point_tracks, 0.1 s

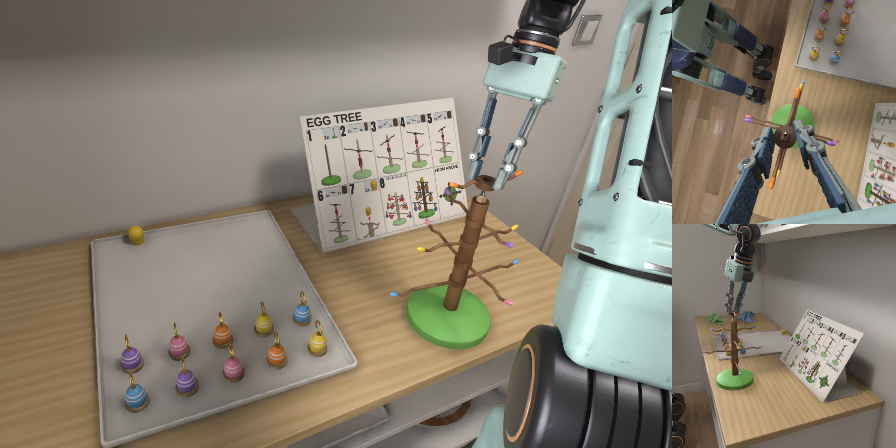R 240 -82 751, -24 92 31, -81 -37 46, 30. Base. Camera 1424, 7 -82 -57
0: (515.3, 94.3, 0.713)
1: (503.3, 176.0, 0.739)
2: (472.9, 165.8, 0.762)
base: (0.000, 0.000, 0.000)

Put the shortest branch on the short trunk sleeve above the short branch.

0: (512.2, 101.8, 0.720)
1: (497.8, 181.4, 0.749)
2: (474.3, 173.6, 0.766)
